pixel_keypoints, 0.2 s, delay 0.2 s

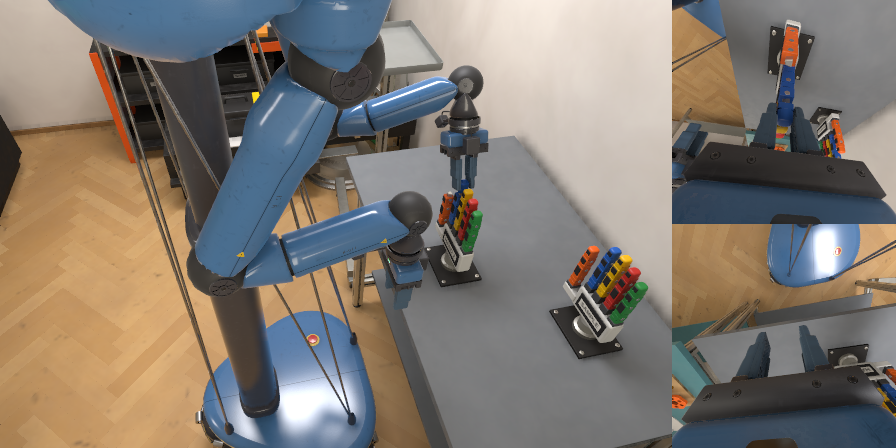R 121 138 957, -1 70 72, -22 -70 68, 43. L 295 -95 1108, 8 92 38, 98 -15 16, 22. Base. Camera 1770, 1 -70 -72

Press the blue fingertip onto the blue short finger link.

L625365505628441503620443507 B500500500
